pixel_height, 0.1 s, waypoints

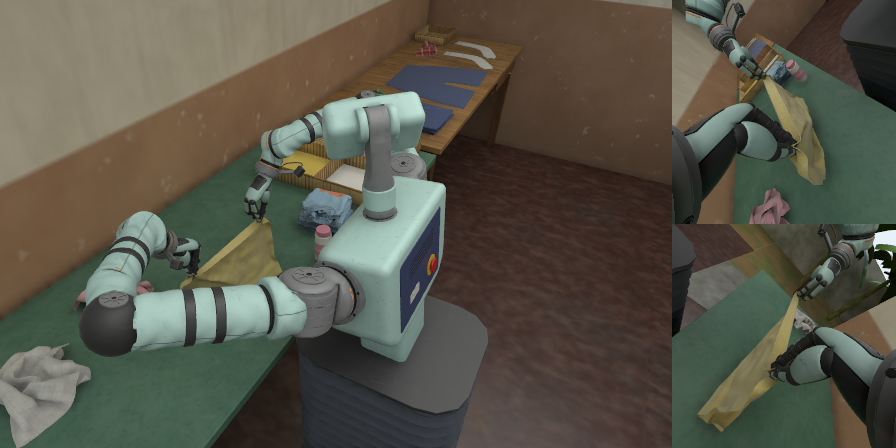R -192 769 1050, 0 100 0, -64 0 -77, 0, tips 13 34 105, 18 43 106, 3 37 104. L -319 770 834, 0 100 0, -42 0 -91, 0, tips 10 -35 105, 18 -40 105, 3 -40 105. Base. Camera 1016, 1 60 80, 100 -2 0

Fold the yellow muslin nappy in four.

R259207273500505499501t503531484i497479489m501493495 L192262272500507500500t506470483i497519490m502508494 B500501500
